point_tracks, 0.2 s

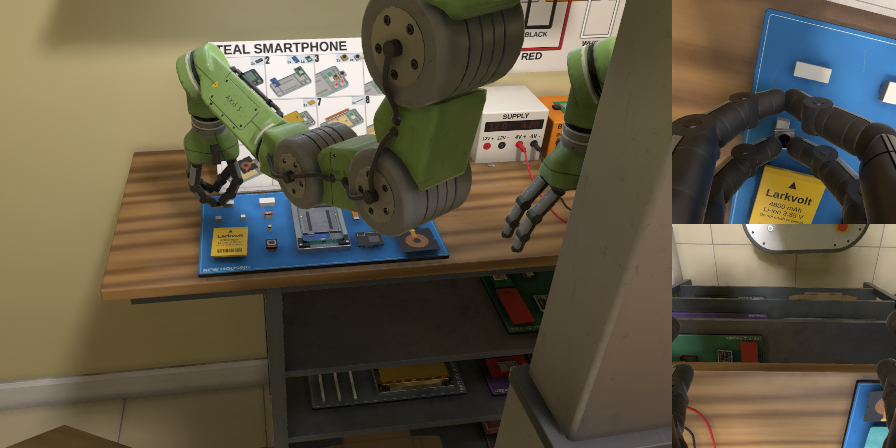R 338 13 969, -1 83 56, -98 9 -16, 126, tips 18 -74 147, 18 74 147, -18 74 147, -18 -74 147. L -225 -59 1193, -7 72 69, 94 -18 28, 0, tips 18 5 146, 18 -5 145, -18 -9 147, -18 10 147. Camera 691, 2 -83 -56
0: (576.1, 161.8, 0.901)
1: (602.5, 227.1, 0.980)
2: (512.8, 236.2, 0.957)
3: (0.018, -0.074, 0.147)
4: (0.018, 0.074, 0.147)
5: (-0.018, 0.074, 0.147)
6: (-0.018, -0.074, 0.147)
10: (209.9, 139.3, 1.110)
11: (219.4, 190.6, 1.196)
12: (208.7, 192.4, 1.190)
13: (0.018, 0.005, 0.146)
14: (0.018, -0.005, 0.145)
15: (-0.018, -0.009, 0.147)
16: (-0.018, 0.010, 0.147)

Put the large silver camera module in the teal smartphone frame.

0: (576.1, 161.8, 0.901)
1: (602.4, 227.1, 0.980)
2: (512.7, 236.1, 0.957)
10: (209.5, 137.8, 1.108)
11: (219.0, 189.4, 1.194)
12: (208.3, 191.1, 1.188)
13: (0.018, -0.006, 0.140)
14: (0.018, 0.012, 0.136)
15: (-0.018, 0.012, 0.136)
16: (-0.018, -0.010, 0.137)
